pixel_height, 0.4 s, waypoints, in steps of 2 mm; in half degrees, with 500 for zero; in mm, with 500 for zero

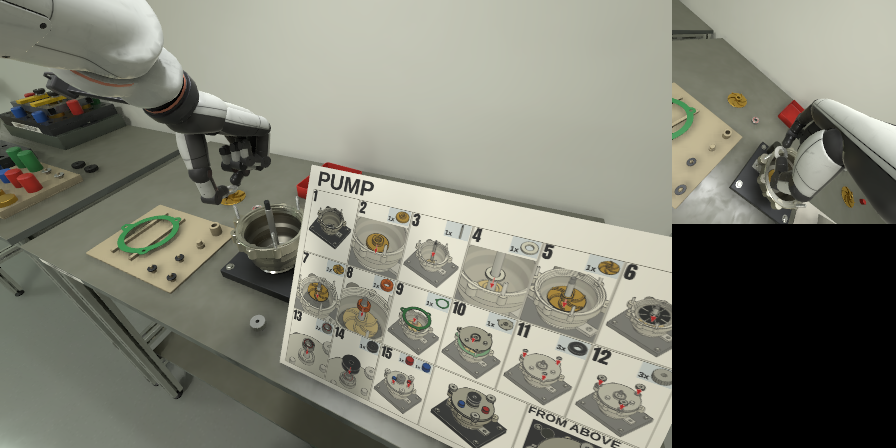R -194 289 457, -1 100 1, 32 0 95, 9, tips 25 44 155, 25 85 157, 9 64 89, -14 61 80, -32 59 73. Camera 1321, -3 63 78, 100 5 0

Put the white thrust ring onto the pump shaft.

R262193516499523499491t501507497i501493497m500500501r500499500l501500501
